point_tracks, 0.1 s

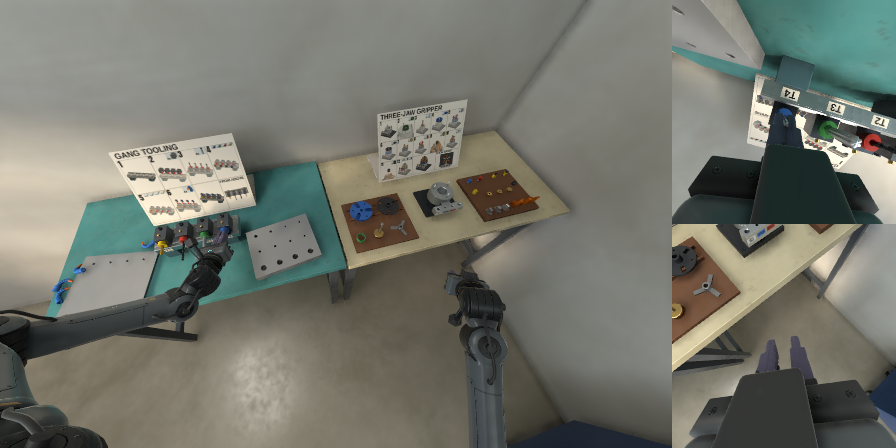R 380 165 706, 26 -8 96, 95 20 -24, 20. L -407 44 806, -15 -57 81, -97 24 -1, 5. Base. Head 15 60. Camera 1675, 0 -51 -86
0: (467.2, 289.2, 0.590)
1: (448.7, 273.7, 0.710)
2: (462.5, 277.0, 0.701)
10: (211.8, 258.3, 0.709)
11: (218.5, 236.0, 0.806)
12: (225.1, 234.3, 0.806)
base: (0.000, 0.000, 0.000)
head: (0.260, 1.039)

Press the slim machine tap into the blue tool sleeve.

0: (466.0, 288.7, 0.591)
1: (447.7, 273.3, 0.711)
2: (461.5, 276.5, 0.702)
10: (209.4, 256.4, 0.706)
11: (216.4, 233.4, 0.802)
12: (221.9, 232.0, 0.802)
base: (0.000, 0.000, 0.001)
